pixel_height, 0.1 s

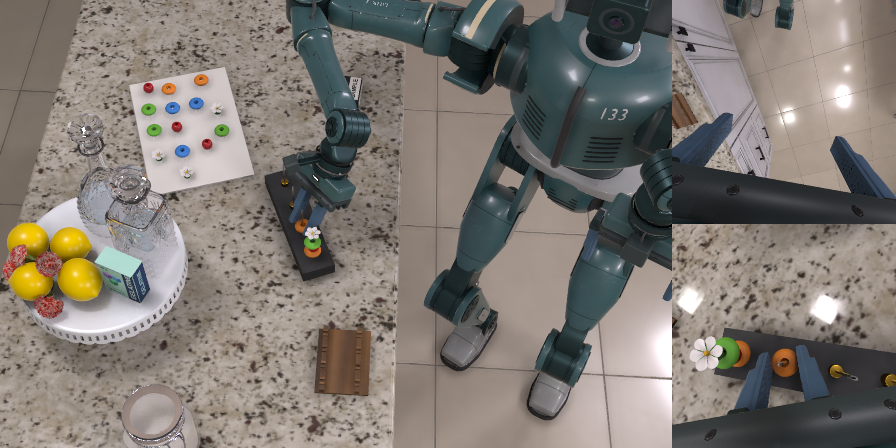R -54 1471 1010, -38 87 -32, -65 0 76, 28. L 410 1173 726, 0 100 0, 84 0 -54, 110. Base. Camera 1526, 0 83 56, 100 0 0

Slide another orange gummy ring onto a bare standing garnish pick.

R302222054500500500515 L628269353 B500500500
